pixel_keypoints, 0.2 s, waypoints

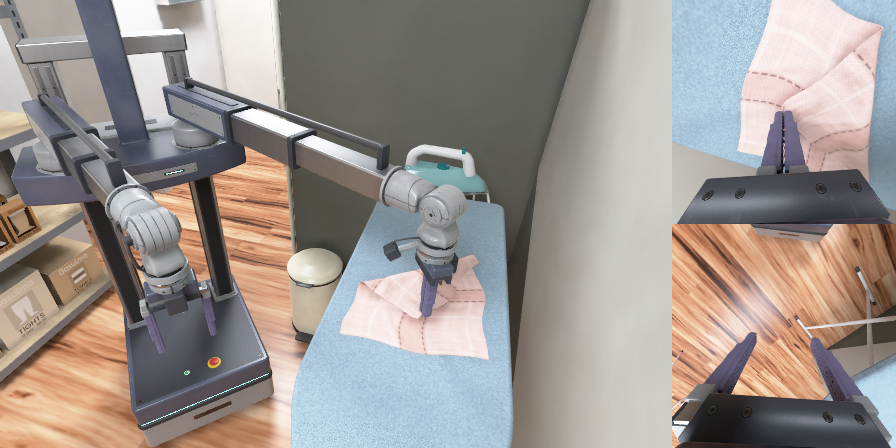R -275 209 738, 0 83 56, 89 -25 38, 80. L 179 169 797, 1 83 56, -20 -55 81, 1. Camera 1509, 0 -83 -56

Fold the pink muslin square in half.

R337595500323681500378652500 L588562484580628483581636488
